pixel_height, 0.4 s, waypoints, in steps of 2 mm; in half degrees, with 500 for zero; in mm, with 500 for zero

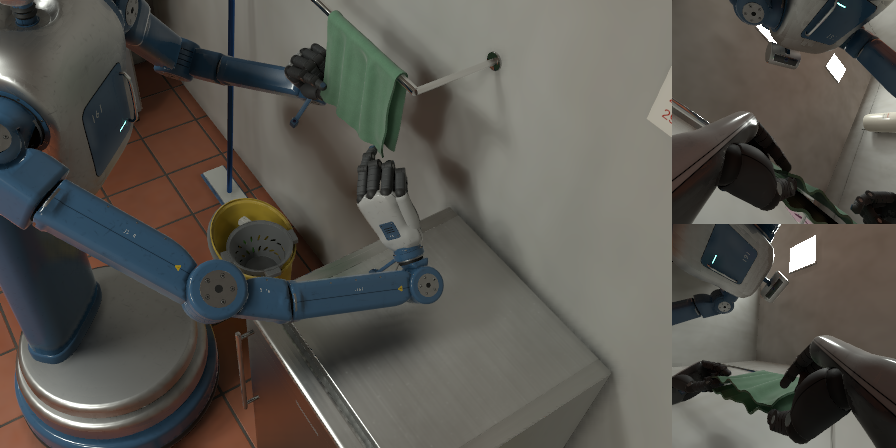R 145 1082 1134, 5 -25 97, -63 -76 -17, 24, tips 21 35 177, 22 98 179, 9 61 106, -14 57 94, -30 55 85. L 21 1059 1347, 46 -34 -82, 63 78 3, 1, tips 21 -49 176, 23 -81 178, 9 -61 105, -14 -57 94, -30 -55 85. Camera 2176, 3 75 66, 100 -4 0

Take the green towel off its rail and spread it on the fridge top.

R380160547499500500501t500499500i499499500m500501500r499500500l500500500 L315091558501499501499t500494500i501509499m500500500r500499500l499500500
